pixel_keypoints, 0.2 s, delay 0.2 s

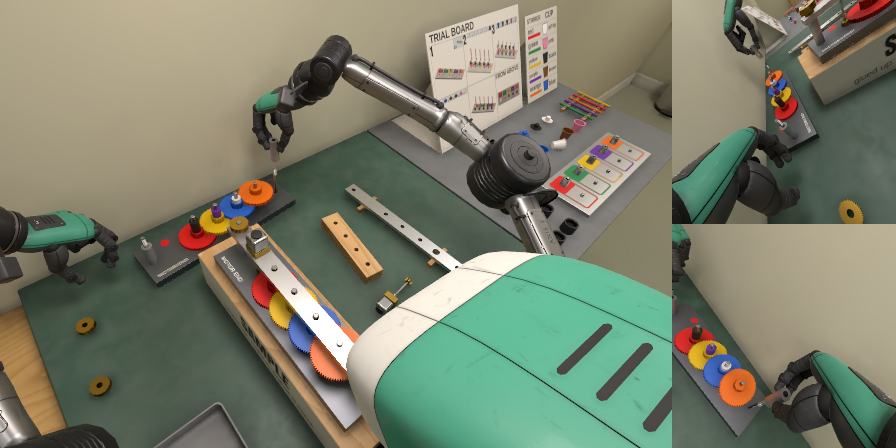R -122 -159 748, -8 66 75, -88 -40 26, 9, tips 15 35 124, 24 61 125, 6 57 125, -10 43 56, -22 41 51. L -407 73 628, -8 66 75, -60 57 -57, 33, tips 15 -22 125, 24 -70 125, 7 -71 126, -10 -40 66, -21 -39 59. Base. Camera 621, 8 -66 -75

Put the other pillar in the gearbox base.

R435305515442389515434383512t501511497i499494498m500495498r500500500l501499501 L225493499241580497274548501t500500500i500500500m500500500l500500500 B500500500
